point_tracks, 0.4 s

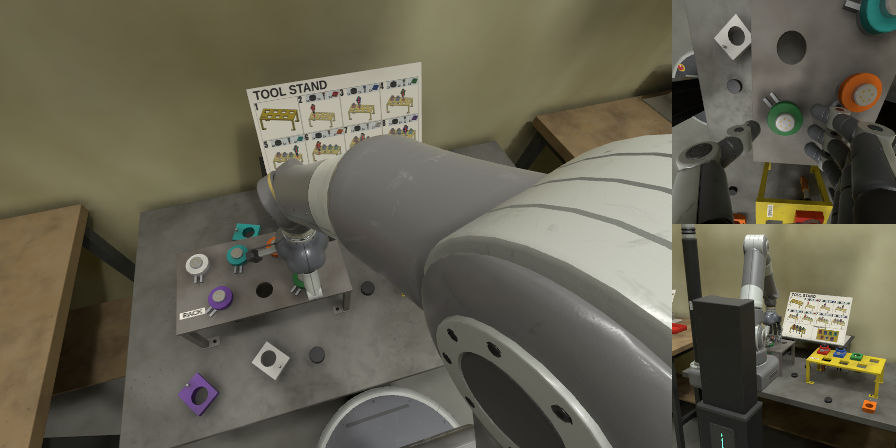R -63 106 695, 0 54 84, -29 -80 52, 64, tips 0 -44 176, 30 43 178, 0 43 178, -30 42 178. Base. Camera 839, 0 -54 -84
0: (301.7, 244.6, 0.595)
1: (311.5, 288.1, 0.673)
2: (302.3, 254.7, 0.717)
3: (0.000, -0.044, 0.176)
4: (0.030, 0.043, 0.178)
5: (0.000, 0.043, 0.178)
6: (-0.030, 0.042, 0.178)
base: (0.000, 0.000, 0.000)

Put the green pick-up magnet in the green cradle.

0: (302.4, 248.5, 0.607)
1: (312.0, 290.8, 0.686)
2: (302.8, 257.6, 0.730)
3: (0.000, -0.045, 0.176)
